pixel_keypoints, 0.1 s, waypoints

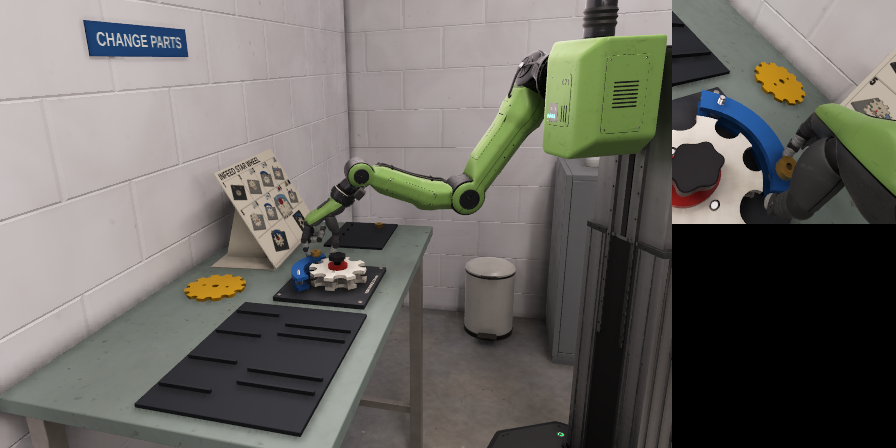R -38 69 1330, 5 96 27, -100 5 1, 28, tips 15 19 124, 15 80 125, 6 44 74, -10 40 66. Base. Camera 512, -5 -96 -29

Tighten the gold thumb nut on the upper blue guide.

R483470506493536508477537507t499499500i499494500m500500500r500500500 B500500500
